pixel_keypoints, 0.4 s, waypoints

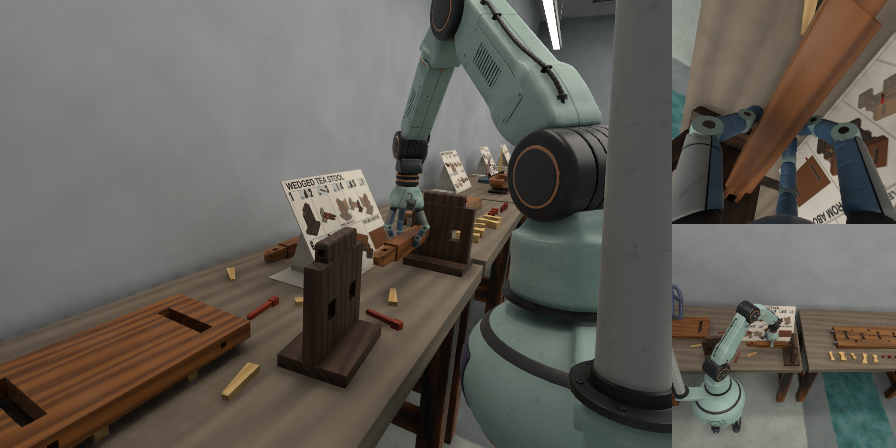R 182 43 1030, -3 97 23, -85 -15 51, 30, tips 0 -35 147, 11 14 141, -10 14 141. Base. Camera 399, 4 -97 -25

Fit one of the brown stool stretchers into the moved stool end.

R572454528576519532564516524t500520493i496491497m503491497 B500500500
